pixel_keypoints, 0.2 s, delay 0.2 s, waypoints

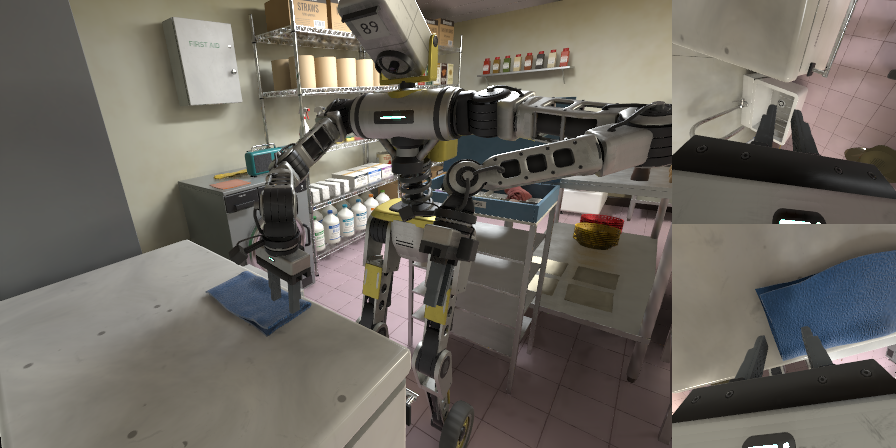R -104 156 684, -1 91 42, -73 -29 62, 48. L 170 128 573, -23 97 2, 64 13 76, 22. Base. Camera 1266, -6 -94 -34

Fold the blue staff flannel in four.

R445536501458623504439603498 L613507499601609500591610500 B500500500
